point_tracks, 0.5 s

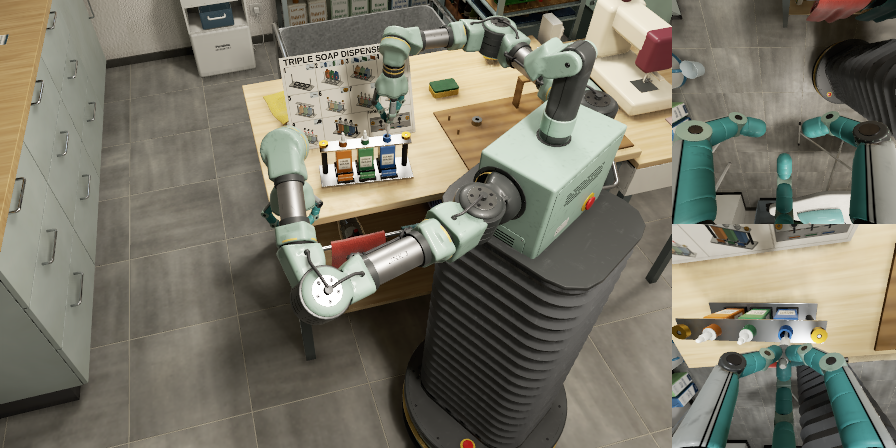R 154 -316 1669, -2 67 75, 92 31 -26, 6, tips 0 -11 146, 9 5 146, -10 5 146. L -84 19 1228, 4 67 74, 73 -53 44, 44, tips 0 30 132, 26 -15 133, -26 -15 133. Base. Camera 1231, -4 -67 -74
0: (391.1, 80.5, 1.579)
1: (383.3, 114.2, 1.672)
2: (391.5, 116.5, 1.665)
3: (0.000, -0.011, 0.146)
4: (0.009, 0.005, 0.146)
5: (-0.010, 0.005, 0.146)
10: (290.4, 192.4, 1.140)
11: (307.2, 224.1, 1.242)
12: (284.8, 239.9, 1.214)
13: (0.000, 0.030, 0.132)
14: (0.026, -0.015, 0.133)
15: (-0.026, -0.015, 0.133)
base: (0.000, 0.000, 0.000)

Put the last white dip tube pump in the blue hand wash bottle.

0: (390.7, 85.4, 1.589)
1: (383.8, 118.8, 1.681)
2: (390.2, 120.6, 1.676)
3: (0.000, 0.004, 0.137)
4: (-0.009, -0.006, 0.134)
5: (0.008, -0.007, 0.133)
10: (290.3, 192.5, 1.140)
11: (307.1, 224.2, 1.242)
12: (284.8, 240.0, 1.214)
